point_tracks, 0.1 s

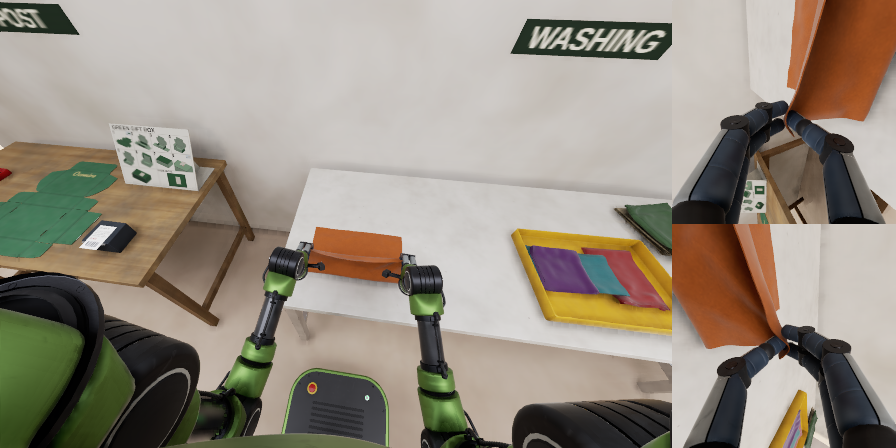R 240 129 807, 14 -34 93, 9 -93 -36, 0, tips 0 -6 146, 12 6 147, -12 6 148. L -101 90 838, 15 -34 93, -9 93 36, 0, tips 0 9 147, 12 -4 148, -12 -6 148. Base. Head 8 52. Camera 861, 0 -61 -79
0: (409.2, 279.4, 0.696)
1: (403.2, 262.3, 0.811)
2: (404.3, 257.3, 0.804)
3: (0.000, -0.006, 0.146)
4: (0.012, 0.006, 0.147)
5: (-0.012, 0.006, 0.148)
10: (297.1, 264.9, 0.727)
11: (307.0, 250.4, 0.842)
12: (307.2, 245.5, 0.834)
13: (0.000, 0.009, 0.147)
14: (0.012, -0.004, 0.148)
15: (-0.012, -0.006, 0.148)
base: (0.000, 0.000, 0.000)
head: (0.140, 0.907)

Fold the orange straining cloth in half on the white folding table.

0: (408.8, 273.7, 0.707)
1: (402.9, 258.1, 0.823)
2: (404.0, 253.1, 0.816)
3: (0.000, 0.010, 0.139)
4: (0.012, -0.005, 0.142)
5: (-0.012, -0.009, 0.141)
10: (298.6, 259.7, 0.738)
11: (308.2, 246.6, 0.854)
12: (308.5, 241.7, 0.847)
13: (0.000, -0.007, 0.139)
14: (0.012, 0.009, 0.142)
15: (-0.012, 0.008, 0.142)
